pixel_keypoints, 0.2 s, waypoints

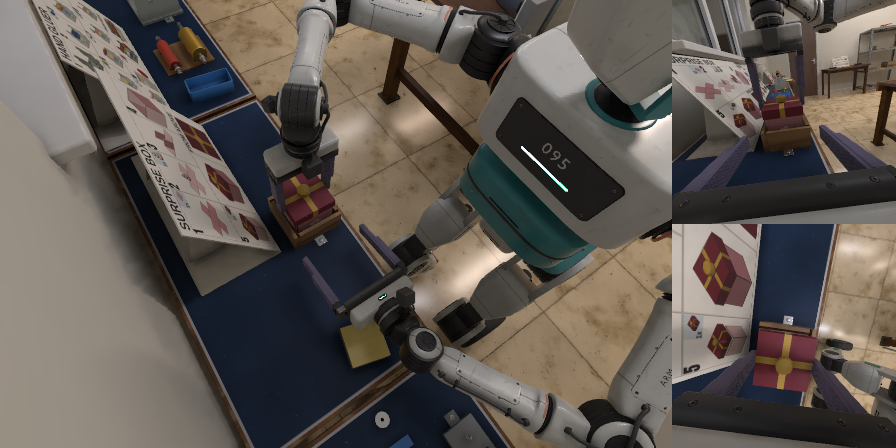R -69 -64 807, -6 44 90, 84 -47 28, 98. L 2 48 783, -55 -65 52, 83 -48 29, 128. Camera 806, 5 -44 -89

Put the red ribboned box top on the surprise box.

R466405502444472504489437501
